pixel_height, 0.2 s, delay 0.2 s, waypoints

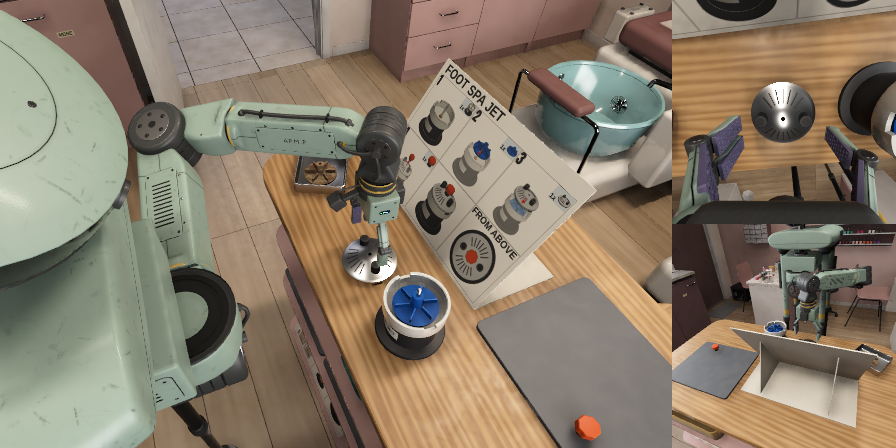R 71 672 534, 0 100 0, 28 0 -96, 100. Base. Camera 752, 0 76 65, 100 0 0

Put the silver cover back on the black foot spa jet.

R370241070500501500496 B500500500
